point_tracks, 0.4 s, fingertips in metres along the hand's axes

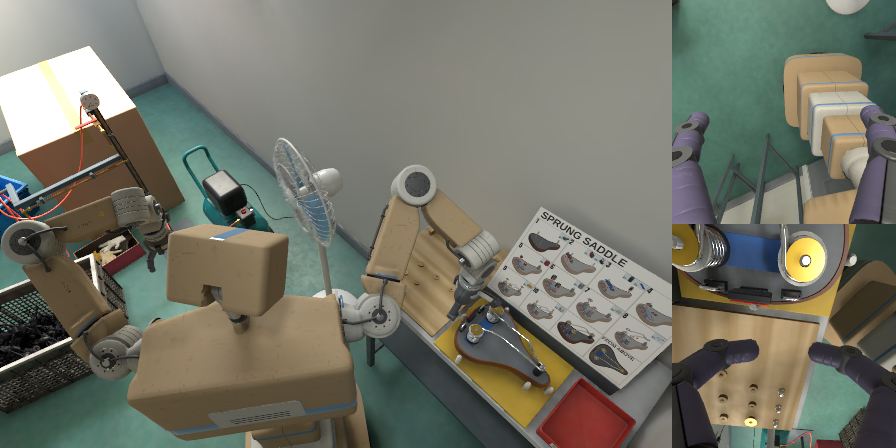R 355 242 1145, 7 64 77, -70 58 -42, 38, tips 0 -28 130, 0 27 131. L -456 118 1159, 6 63 77, 99 -14 3, 126, tips 0 75 146, 0 -74 147. Base. Camera 1203, -7 -63 -77
0: (467.7, 286.4, 1.052)
1: (465.7, 301.3, 1.157)
2: (454.2, 315.0, 1.133)
3 thumb: (0.000, -0.028, 0.130)
4 index: (0.000, 0.027, 0.131)
10: (160.0, 238.8, 1.066)
11: (202.0, 260.3, 1.161)
12: (151.2, 267.6, 1.156)
13 thumb: (0.000, 0.075, 0.146)
14 index: (0.000, -0.074, 0.147)
base: (0.000, 0.000, 0.000)

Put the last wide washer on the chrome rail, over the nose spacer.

0: (435.9, 261.6, 1.139)
1: (435.2, 276.7, 1.245)
2: (426.7, 290.6, 1.217)
10: (159.9, 238.8, 1.066)
11: (202.0, 260.3, 1.161)
12: (151.1, 267.6, 1.156)
